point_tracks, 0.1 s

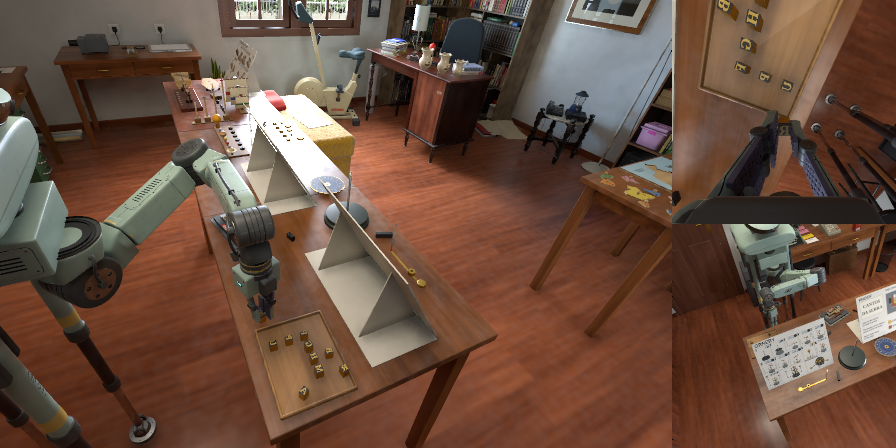R -171 200 799, -6 80 60, -71 39 -59, 14. Base. Camera 746, 6 -80 -60
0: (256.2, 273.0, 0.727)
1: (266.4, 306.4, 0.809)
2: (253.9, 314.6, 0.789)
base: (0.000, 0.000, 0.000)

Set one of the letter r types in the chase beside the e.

0: (253.9, 259.4, 0.739)
1: (263.7, 294.7, 0.819)
2: (252.3, 300.5, 0.803)
